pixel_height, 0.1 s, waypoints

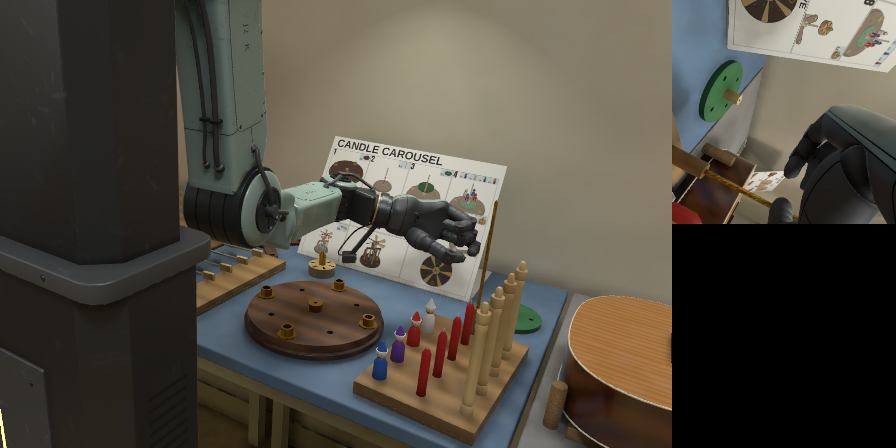R 265 367 913, 72 23 -66, 68 0 74, 13, tips 22 34 128, 23 79 130, 8 52 90, -14 48 80. Base. Camera 527, 2 34 94, 100 -7 0

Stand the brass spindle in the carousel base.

R474257159500500500499t500500500i500500500m500500500r501500499
